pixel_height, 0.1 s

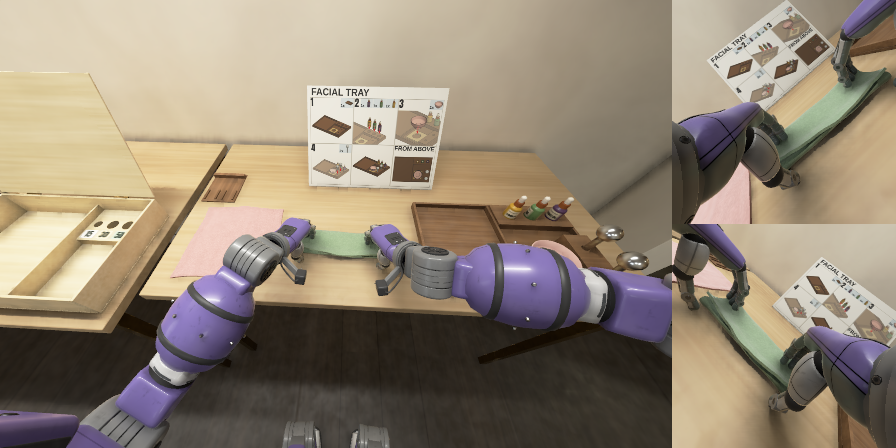R 100 496 312, -7 97 24, -29 -25 93, 52, tips 15 14 124, 21 80 125, 4 80 125, -12 81 122. L -81 496 331, 8 97 23, -30 25 -92, 53, tips 15 -13 125, 21 -80 126, 4 -80 125, -13 -81 122. Base. Head 3 51. Camera 520, 0 77 63, 100 0 0

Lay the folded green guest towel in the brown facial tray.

R374250021507500502482t500512500i500490500m500491500r500490500 L305244020506500498482t500488500i500510500m500510500r500510500 B500500500
